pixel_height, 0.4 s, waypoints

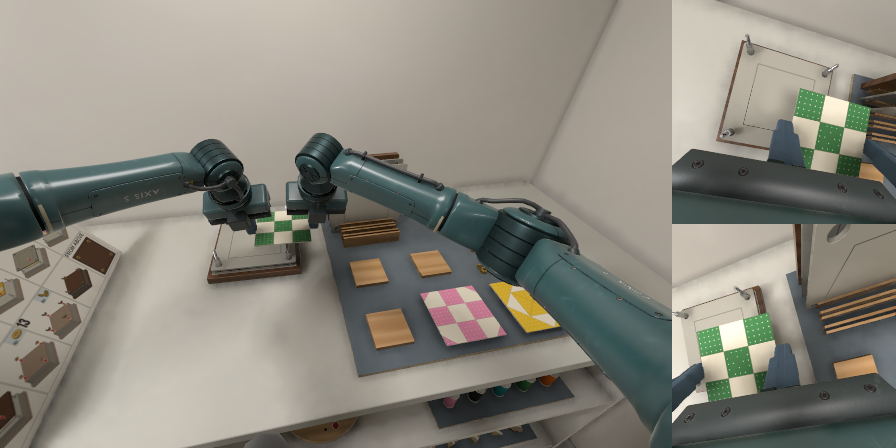R -48 390 509, -11 91 41, 99 7 13, 0. L -179 390 490, 0 91 42, 98 -7 16, 0. Base. Head -12 38. Camera 495, 0 61 79, 100 0 0

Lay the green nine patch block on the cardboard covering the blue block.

R301219106500499502500 L246224105500501498500 B500500500 E500500
